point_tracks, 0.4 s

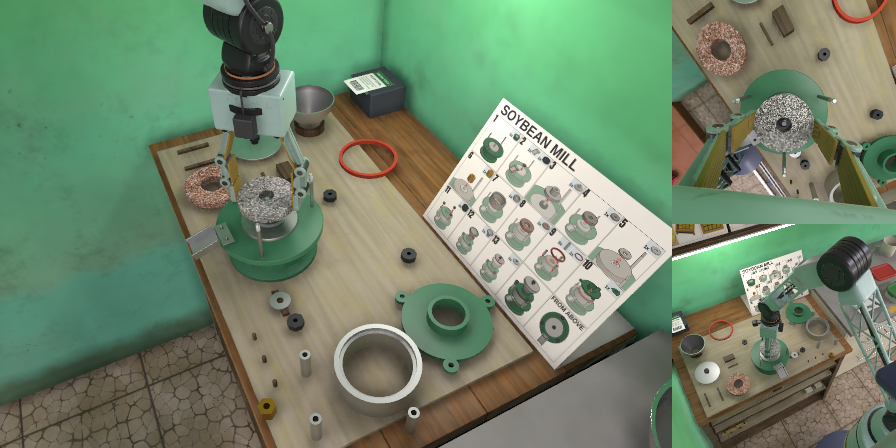R -131 -58 990, 0 70 72, 98 15 -14, 107. Base. Camera 835, 0 -70 -72
0: (258.6, 140.4, 0.904)
1: (233.1, 187.5, 0.999)
2: (298.1, 196.9, 0.980)
base: (0.000, 0.000, 0.000)

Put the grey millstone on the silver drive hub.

0: (259.7, 145.0, 0.910)
1: (237.0, 191.7, 1.005)
2: (295.9, 200.3, 0.988)
